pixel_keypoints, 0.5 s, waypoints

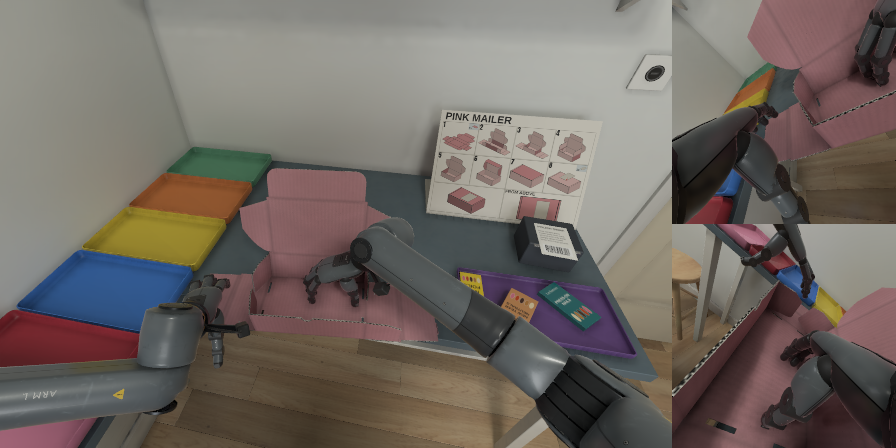R -6 168 725, -1 75 66, -98 -13 14, 80, tips 17 -2 124, 28 93 125, 6 95 124, -17 95 121. L -235 202 649, -2 68 73, 22 72 -66, 96, tips 17 37 106, 32 -130 106, 6 -131 108, -20 -130 104. Base. Head 9 41. Camera 1402, 0 -75 -66

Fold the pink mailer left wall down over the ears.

R497563515516619513479610511t500507501i500498500m500499501r500500500 L351673455369742492373652471t500500501i500500501m500500501r500500500 B500500500 E500500
